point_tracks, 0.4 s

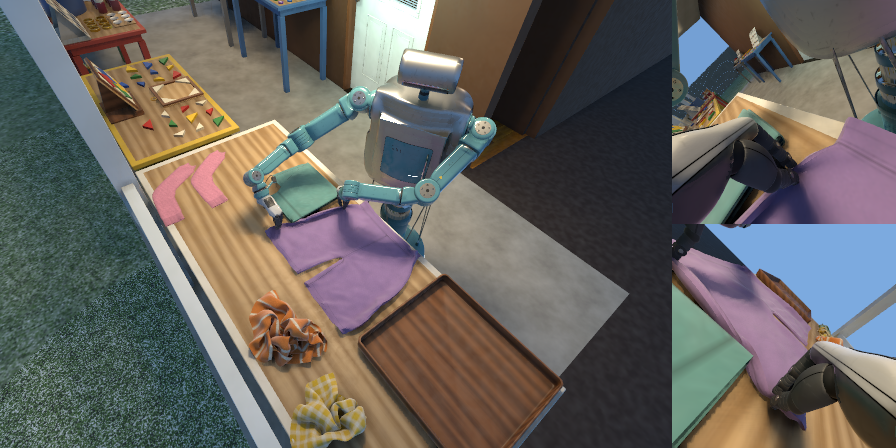R -243 4 1468, 6 73 68, 60 51 -61, 0, tips 13 38 126, 18 51 126, 4 49 126. L 34 -86 1559, -3 64 77, 33 73 -60, 0, tips 15 -36 125, 21 -51 126, 4 -49 126. Base. Camera 1970, 4 -64 -77
0: (272.0, 201.9, 1.386)
1: (276.1, 222.7, 1.474)
2: (278.4, 225.2, 1.462)
3: (0.013, 0.038, 0.126)
4: (0.018, 0.051, 0.126)
5: (0.004, 0.049, 0.126)
10: (344.0, 184.5, 1.467)
11: (343.3, 205.5, 1.553)
12: (341.8, 202.3, 1.565)
13: (0.015, -0.036, 0.125)
14: (0.021, -0.051, 0.126)
15: (0.004, -0.049, 0.126)
base: (0.000, 0.000, 0.000)

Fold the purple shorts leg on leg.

0: (269.5, 199.8, 1.402)
1: (274.8, 221.7, 1.484)
2: (277.1, 223.9, 1.470)
3: (0.017, 0.060, 0.118)
4: (0.019, 0.037, 0.121)
5: (0.005, 0.043, 0.122)
10: (342.5, 183.4, 1.476)
11: (341.9, 204.2, 1.563)
12: (340.2, 201.1, 1.575)
13: (0.017, -0.057, 0.118)
14: (0.020, -0.037, 0.120)
15: (0.005, -0.042, 0.122)
